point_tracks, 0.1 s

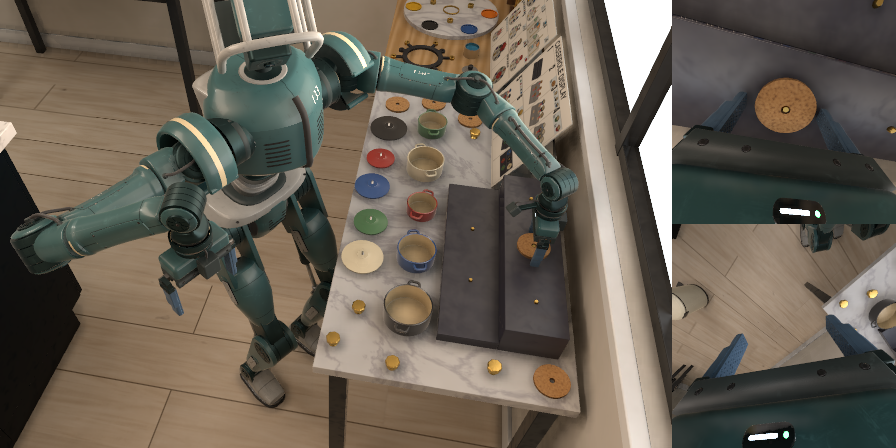R -234 112 1052, -1 66 75, 68 -55 49, 110. L 485 51 1443, -1 66 75, 18 -74 65, 98. Base. Camera 1216, 1 -66 -75
0: (192.3, 243.3, 0.962)
1: (174.3, 308.5, 1.021)
2: (231.9, 264.8, 1.084)
10: (547.1, 210.8, 1.353)
11: (532.7, 226.2, 1.481)
12: (534.5, 262.9, 1.405)
base: (0.000, 0.000, 0.000)

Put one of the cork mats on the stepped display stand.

0: (192.6, 243.4, 0.962)
1: (174.6, 308.6, 1.021)
2: (232.2, 264.9, 1.084)
10: (547.4, 210.1, 1.354)
11: (532.9, 225.3, 1.482)
12: (534.8, 262.2, 1.405)
